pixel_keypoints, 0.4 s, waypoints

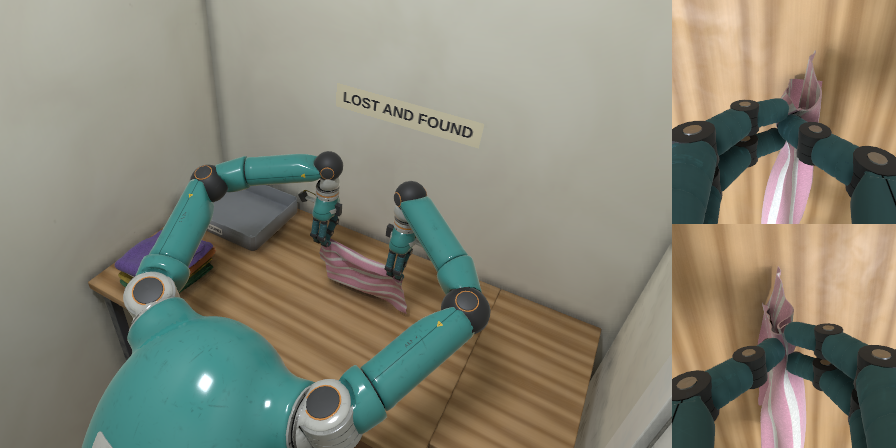R 160 121 1329, -4 78 62, -52 52 -68, 0, tips 0 -8 143, 12 8 145, -12 8 145. L -28 41 1416, -4 78 63, 53 -51 67, 0, tips 0 5 142, 12 -5 144, -12 -6 144. Base. Camera 1885, 4 -78 -63

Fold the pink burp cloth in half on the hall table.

R570498492566550493563557493t500523486i500482491m500482491 L492452493494502496488510492t500478485i500517491m500519490 B500500500
